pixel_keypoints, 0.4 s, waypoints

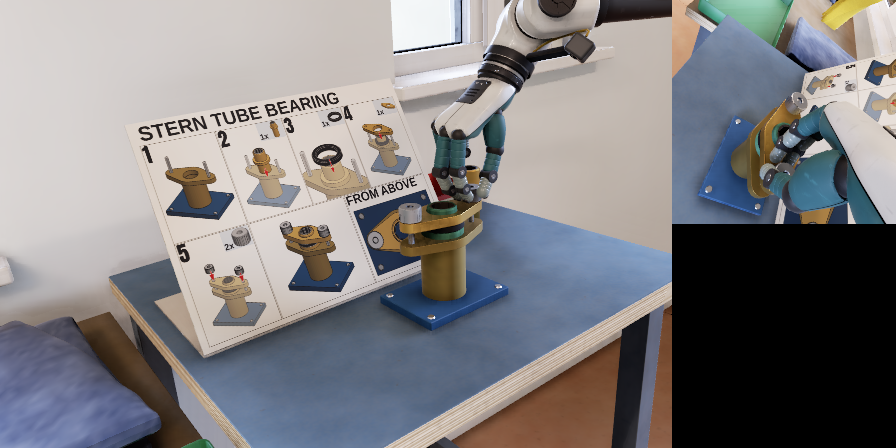R 177 -46 772, 8 94 34, -89 22 -40, 7, tips 27 41 122, 23 61 125, 7 64 126, -10 42 58, -22 41 53. Base. Camera 383, -9 -93 -34

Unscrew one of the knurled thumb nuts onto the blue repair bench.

R634306507642440515627449501t489493502i500501500m500498499r500499504l501499502 B500500500
